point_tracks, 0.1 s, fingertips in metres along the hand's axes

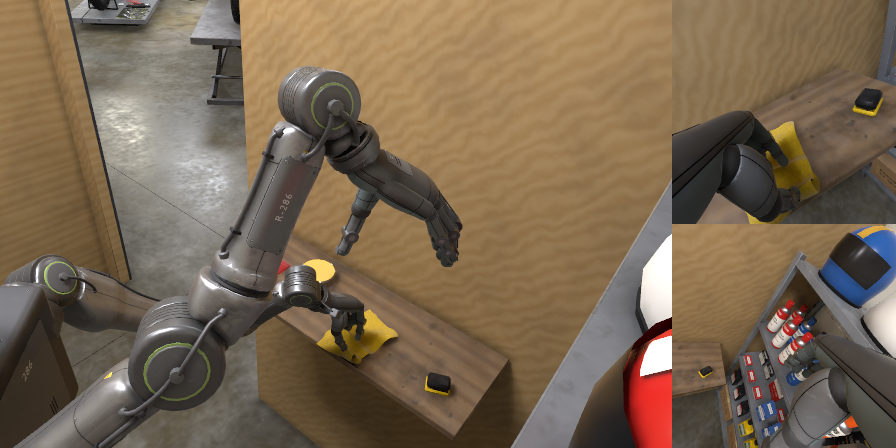R 79 30 732, -6 81 59, 99 -1 11, 114, tips 18 -13 147, 25 124 148, 5 125 149, -15 125 145, -33 123 122. L 37 295 1338, 11 89 44, -71 38 -59, 18, tips 18 -31 148, 18 -81 150, 7 -52 88, -12 -48 79, -26 -46 71. Camera 1081, 6 -81 -59
0: (403.4, 169.5, 0.661)
1: (343.9, 245.0, 0.724)
2: (438.6, 243.6, 0.740)
3 thumb: (0.018, -0.013, 0.147)
4 index: (0.025, 0.124, 0.148)
5 middle: (0.005, 0.125, 0.149)
6 ring: (-0.015, 0.125, 0.145)
7 little: (-0.033, 0.123, 0.122)
10: (344.8, 300.0, 1.285)
11: (344.5, 343.0, 1.327)
12: (354.9, 335.4, 1.349)
13 thumb: (0.018, -0.031, 0.148)
14 index: (0.018, -0.081, 0.150)
15 middle: (0.007, -0.052, 0.088)
16 ring: (-0.012, -0.048, 0.079)
17 little: (-0.026, -0.046, 0.071)

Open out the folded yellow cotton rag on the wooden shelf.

0: (403.1, 169.2, 0.662)
1: (343.7, 244.6, 0.725)
2: (438.4, 243.2, 0.740)
10: (355.3, 281.6, 1.307)
11: (347.5, 323.4, 1.353)
12: (364.3, 316.8, 1.374)
13 thumb: (0.018, -0.021, 0.148)
14 index: (0.018, -0.091, 0.150)
17 little: (-0.025, -0.047, 0.070)
